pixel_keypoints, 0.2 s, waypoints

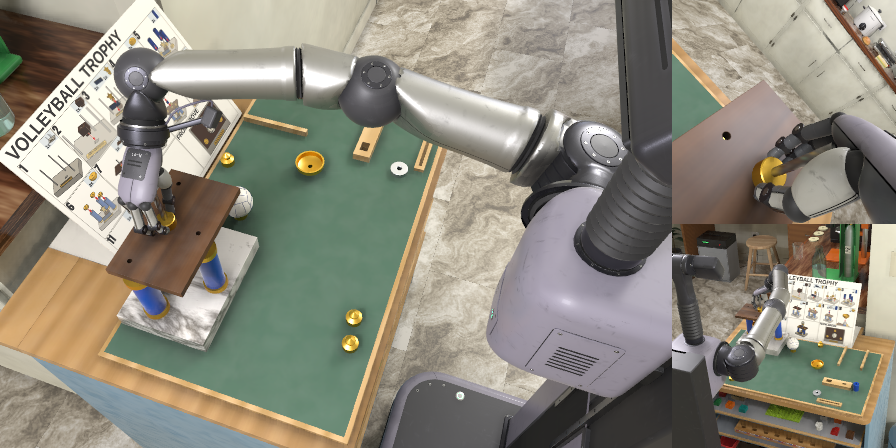R -246 -8 808, 9 57 82, -29 80 -53, 20, tips 13 23 104, 21 55 105, 5 55 105, -9 37 47. Base. Camera 866, -1 -56 -83

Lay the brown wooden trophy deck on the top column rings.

R298409500333481495324502505t503528489i497484494m499485493r500500500 B500500500
